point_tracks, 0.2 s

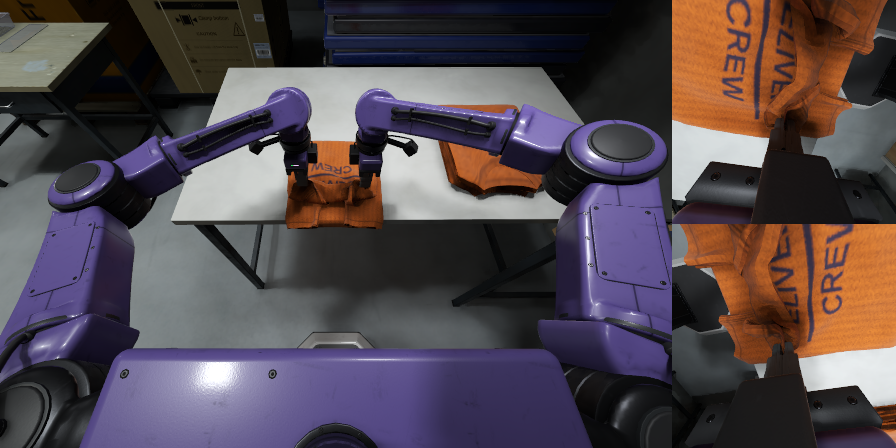R 78 -114 661, 0 49 87, 0 -87 49, 4. L -89 -117 662, 0 49 87, -1 87 -49, 3. Base. Head 0 60. Camera 588, 0 -50 -87
0: (369.5, 145.9, 0.556)
1: (364.4, 183.8, 0.655)
2: (363.9, 176.7, 0.667)
10: (295.3, 144.5, 0.558)
11: (301.1, 182.4, 0.657)
12: (301.8, 175.6, 0.668)
base: (0.000, 0.000, 0.000)
head: (0.001, 1.049)

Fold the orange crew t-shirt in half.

0: (365.7, 145.7, 0.582)
1: (361.4, 182.8, 0.679)
2: (360.9, 175.6, 0.692)
10: (299.1, 144.9, 0.582)
11: (304.3, 181.1, 0.682)
12: (304.8, 175.2, 0.692)
